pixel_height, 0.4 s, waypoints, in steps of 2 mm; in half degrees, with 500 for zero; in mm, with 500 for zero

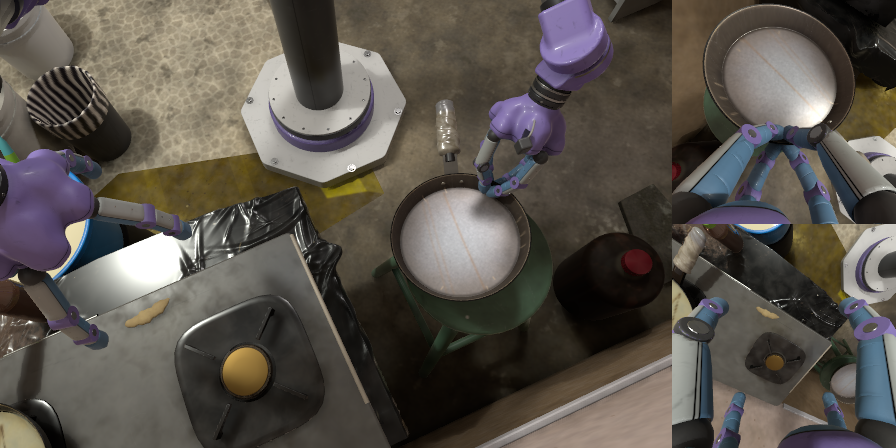R -340 542 162, 0 100 0, 98 0 20, 195, tips 0 -109 179, 109 0 179, 0 109 179, -109 0 179. L 218 848 360, -34 82 -46, -88 -45 -17, 4, tips 0 9 178, 10 0 179, -1 -15 176, -12 -5 175. Camera 1411, -8 94 32, 100 8 0

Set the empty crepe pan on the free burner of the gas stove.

R104244432491488502469t500516500i480500500m500480500r520500500 L489178304500501502496t500481486i470500478m501523485r521505485
